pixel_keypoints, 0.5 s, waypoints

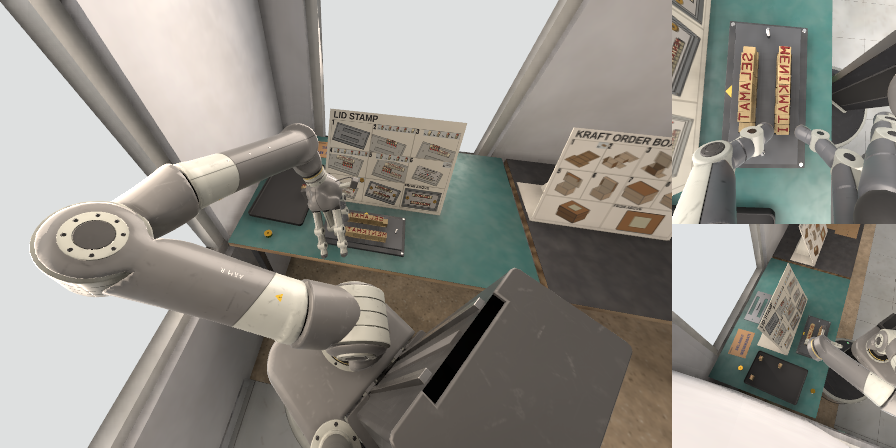R 20 -5 754, 40 64 66, -20 76 -61, 28, tips 0 -26 176, 30 117 163, 0 25 179, -30 119 162. Base. Head -42 54. Camera 679, 0 -59 -81

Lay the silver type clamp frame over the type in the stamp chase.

R488436441508472452504493442t500500500i500507493m500500500r500507495 B500500500
